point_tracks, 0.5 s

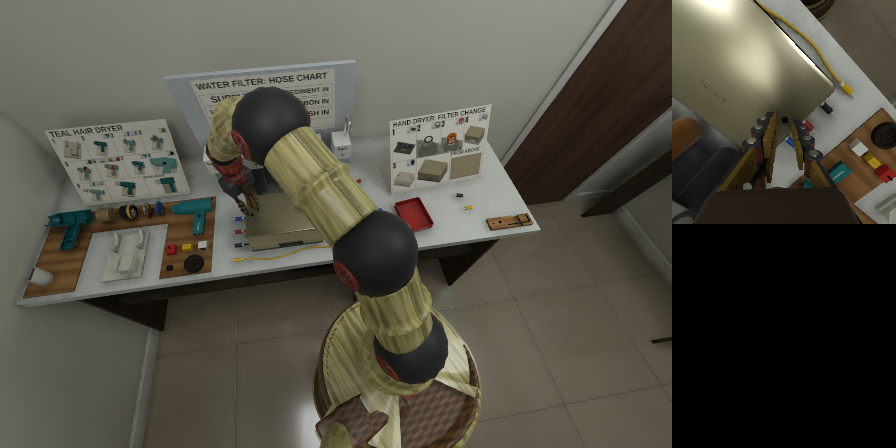R -302 -55 1004, 0 51 86, -59 70 -42, 20. Head -32 59. Camera 987, 0 -51 -86
0: (238.6, 185.7, 0.901)
1: (252.4, 203.3, 1.012)
2: (244.3, 211.0, 0.995)
head: (-0.551, 1.028)

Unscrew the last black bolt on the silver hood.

0: (239.8, 188.6, 0.911)
1: (253.4, 205.8, 1.022)
2: (245.3, 213.5, 1.005)
